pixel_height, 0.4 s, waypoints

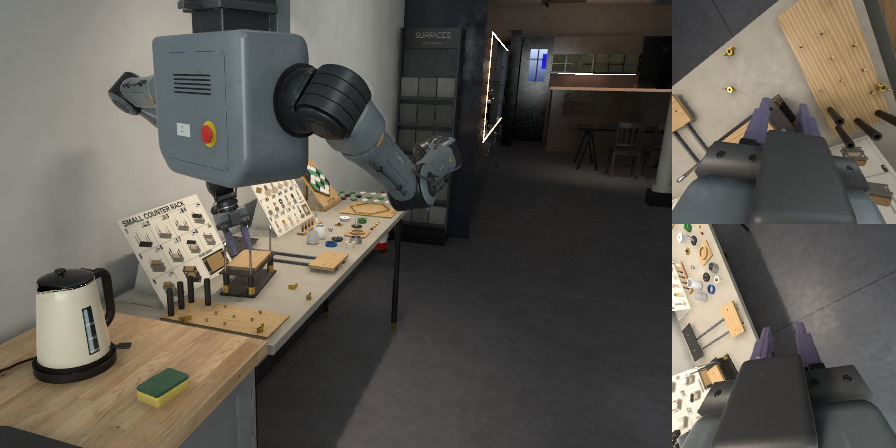R 275 369 1619, 7 81 59, 78 33 -54, 33. L -283 517 1587, 31 94 -12, -83 20 -51, 39. Base. Camera 690, 0 26 96, 100 -2 0

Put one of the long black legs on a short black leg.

R423201322500500500499 L202271105478463511500 B500500500
